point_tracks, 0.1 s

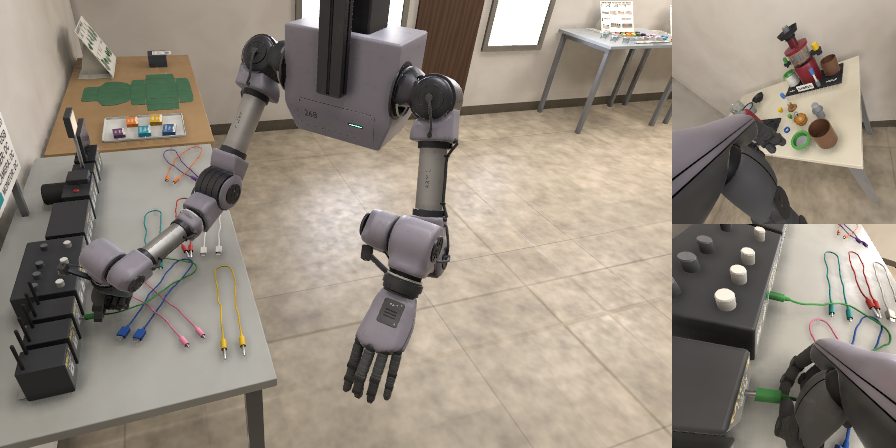R -572 232 1127, -28 94 19, -5 -21 98, 0, tips 14 39 106, 21 52 109, 5 45 62, -12 43 55, -28 40 51. L 56 234 784, -6 82 57, 48 -48 74, 96, tips 15 12 123, 26 -106 124, 5 -106 125, -16 -106 122, -40 -102 103. Base. Camera 897, 6 -82 -57
0: (109.3, 273.1, 1.104)
1: (98.1, 320.1, 1.117)
2: (101.8, 316.7, 1.136)
3: (0.014, 0.039, 0.106)
4: (0.021, 0.052, 0.109)
5: (0.005, 0.045, 0.062)
6: (-0.012, 0.043, 0.055)
7: (-0.028, 0.040, 0.051)
10: (376.0, 311.0, 0.715)
11: (381.8, 338.6, 0.826)
12: (352.7, 386.7, 0.741)
13: (0.015, 0.012, 0.123)
14: (0.026, -0.106, 0.124)
15: (0.005, -0.106, 0.125)
16: (-0.016, -0.106, 0.122)
17: (-0.040, -0.102, 0.103)
base: (0.000, 0.000, 0.000)

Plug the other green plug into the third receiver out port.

0: (106.3, 273.0, 1.101)
1: (95.0, 320.1, 1.114)
2: (98.7, 316.7, 1.133)
3: (0.018, 0.055, 0.098)
4: (0.019, 0.034, 0.096)
5: (0.005, 0.044, 0.063)
6: (-0.012, 0.042, 0.056)
10: (375.4, 311.2, 0.714)
11: (381.2, 338.8, 0.826)
12: (352.0, 386.9, 0.740)
14: (0.026, -0.105, 0.124)
